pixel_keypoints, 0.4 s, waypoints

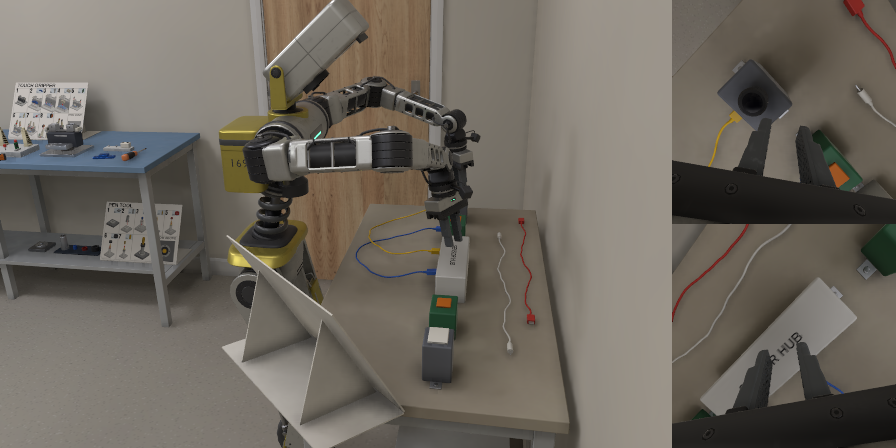R 297 39 1671, 23 94 26, -70 35 -62, 28. L 386 -119 2059, 17 90 40, 38 31 -87, 28. Base. Camera 806, -4 -93 -37

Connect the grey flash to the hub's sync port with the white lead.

R636484416650553413632561422 L640394472648451477635447473 B500500500
